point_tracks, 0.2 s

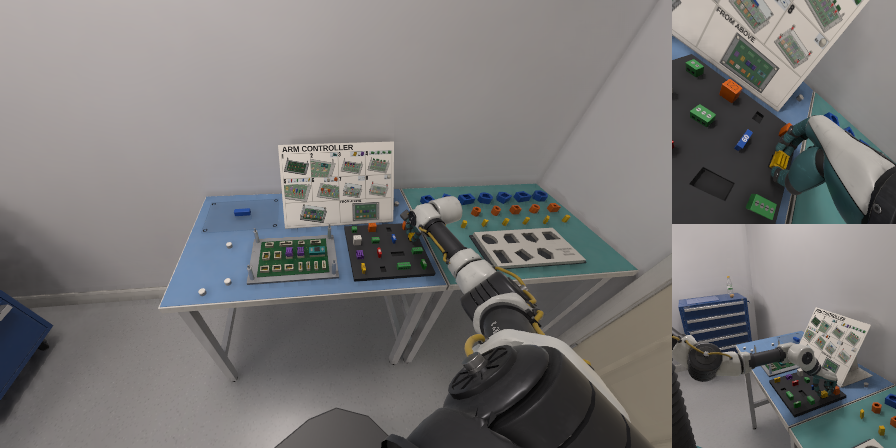R 270 38 927, -2 74 67, -10 -67 73, 21, tips 15 28 124, 23 64 125, 6 64 125, -10 41 58, -21 41 53. Base. Head -36 40. Camera 687, 3 -74 -68
0: (419.4, 207.4, 0.846)
1: (413.2, 237.9, 0.912)
2: (409.5, 229.7, 0.942)
3: (0.015, 0.028, 0.124)
4: (0.023, 0.064, 0.125)
5: (0.006, 0.064, 0.125)
6: (-0.010, 0.041, 0.058)
7: (-0.021, 0.041, 0.053)
base: (0.000, 0.000, 0.000)
head: (-0.627, 0.697)

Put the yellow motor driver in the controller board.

0: (419.7, 206.3, 0.843)
1: (412.7, 235.5, 0.914)
2: (410.3, 230.3, 0.933)
3: (0.018, 0.056, 0.113)
4: (0.021, 0.049, 0.120)
5: (0.005, 0.050, 0.119)
6: (-0.010, 0.041, 0.057)
7: (-0.021, 0.041, 0.051)
